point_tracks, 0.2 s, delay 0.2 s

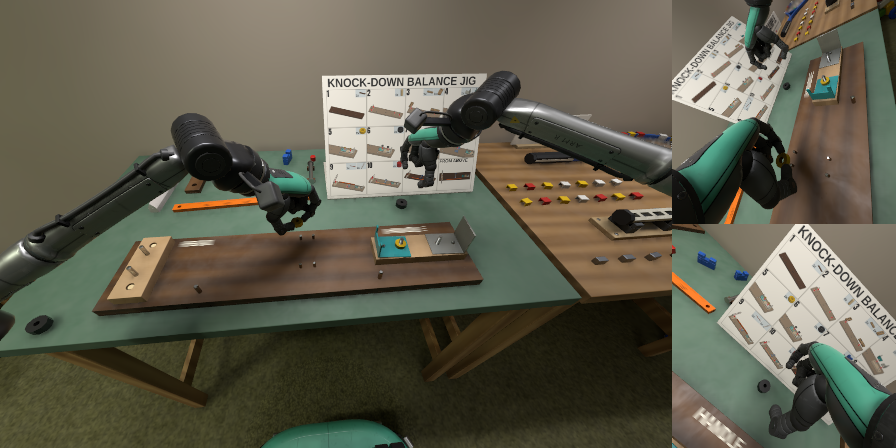R 174 -109 549, -1 69 72, -26 -70 67, 39, tips 15 10 115, 15 85 117, 6 44 74, -10 40 66, -21 39 60. L -74 2 463, -1 70 72, -70 50 -50, 8, tips 18 -30 107, 18 -62 108, 6 -44 64, -10 -42 58, -21 -42 52. Base. Head -5 38. Camera 434, 1 -70 -72
0: (426.5, 122.8, 0.462)
1: (417.9, 182.7, 0.529)
2: (405.6, 168.0, 0.569)
3: (0.015, 0.010, 0.115)
4: (0.015, 0.085, 0.117)
5: (0.006, 0.044, 0.074)
6: (-0.010, 0.040, 0.066)
7: (-0.021, 0.039, 0.060)
10: (289.1, 171.0, 0.377)
11: (290.9, 228.0, 0.456)
12: (302.4, 220.6, 0.470)
13: (0.018, -0.030, 0.107)
14: (0.018, -0.062, 0.108)
15: (0.006, -0.044, 0.064)
16: (-0.010, -0.042, 0.058)
17: (-0.021, -0.042, 0.052)
base: (0.000, 0.000, 0.000)
head: (-0.088, 0.662)

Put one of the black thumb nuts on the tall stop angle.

0: (426.7, 121.4, 0.465)
1: (418.3, 181.5, 0.531)
2: (405.5, 166.3, 0.572)
3: (0.015, 0.007, 0.118)
4: (0.015, 0.087, 0.120)
5: (0.006, 0.044, 0.076)
6: (-0.010, 0.041, 0.065)
10: (289.0, 170.9, 0.376)
11: (292.6, 226.9, 0.457)
12: (300.7, 221.6, 0.467)
13: (0.017, -0.032, 0.105)
14: (0.019, -0.057, 0.105)
15: (0.007, -0.045, 0.064)
16: (-0.011, -0.043, 0.058)
17: (-0.021, -0.041, 0.053)
